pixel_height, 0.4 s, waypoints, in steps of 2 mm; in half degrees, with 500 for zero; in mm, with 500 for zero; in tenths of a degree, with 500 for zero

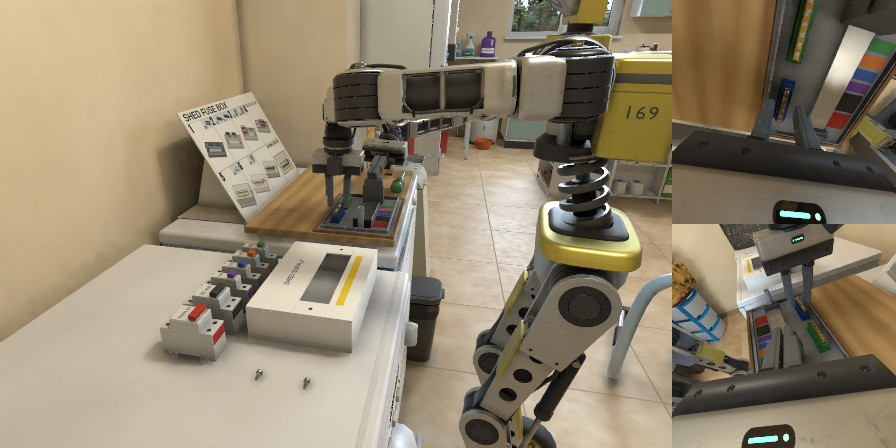R 92 326 1091, -39 36 -85, -91 -1 41, 3. L 3 365 987, 0 100 0, 97 0 -24, 27. Base. Camera 1277, 0 39 92, 100 1 0

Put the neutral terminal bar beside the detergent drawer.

R373175472501500499504 L337202455500500500497 B500500500
